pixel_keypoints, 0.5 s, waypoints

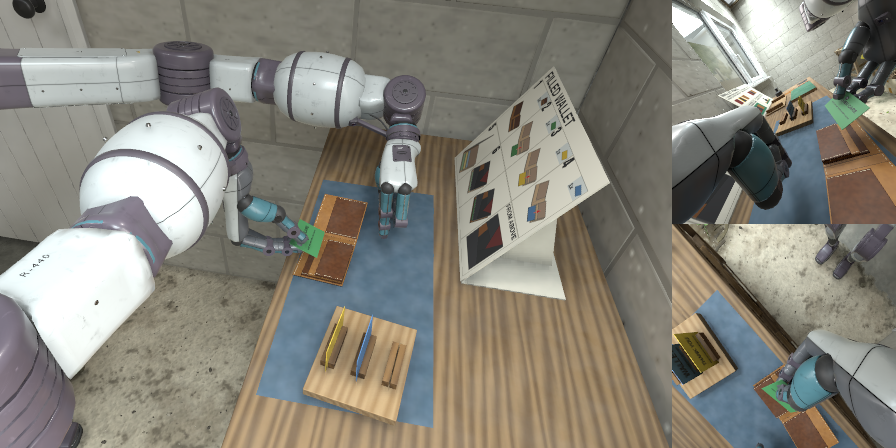R -71 27 780, 83 38 40, -55 69 47, 0, tips 22 51 153, 29 66 154, 6 67 154. L 97 9 851, -9 92 38, -4 -39 92, 0, tips 30 -54 100, 26 -60 154, 8 -54 94. Base. Camera 632, 5 -74 -67

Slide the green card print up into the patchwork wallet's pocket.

R387484532453516521448524525t503525489i499482492m500492496 L558414498t501500501i500501500m500500500 B500500500
